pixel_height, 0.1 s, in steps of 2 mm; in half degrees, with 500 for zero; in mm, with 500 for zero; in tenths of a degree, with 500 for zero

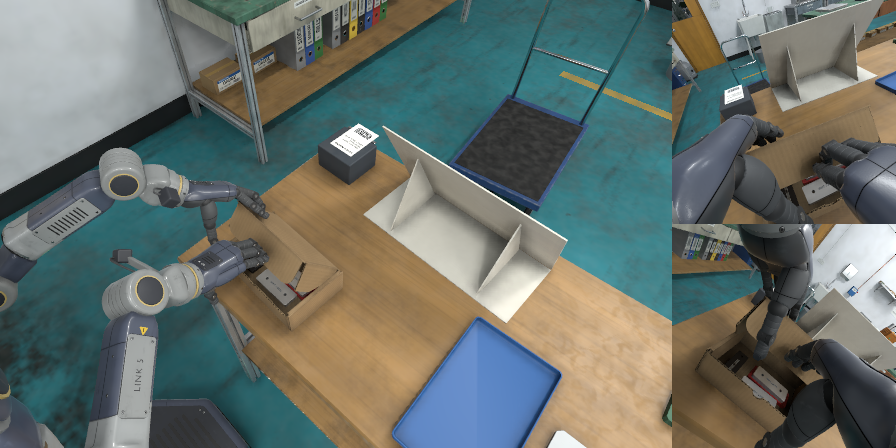R -199 711 431, 15 97 21, 57 -26 78, 96, tips 15 -13 122, 21 106 124, 4 106 125, -13 107 122, -28 103 103. L -193 679 515, 33 91 -25, -72 8 -69, 96, tips 15 12 123, 21 -105 124, 4 -106 125, -12 -107 122, -28 -104 102. Base. Camera 1708, 0 79 61, 100 0 0

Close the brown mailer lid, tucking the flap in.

R232276496500500500499i500500501m500500500r500500500l500501499 L236232512t500500500i500500500r500501500l500500500 B500500500
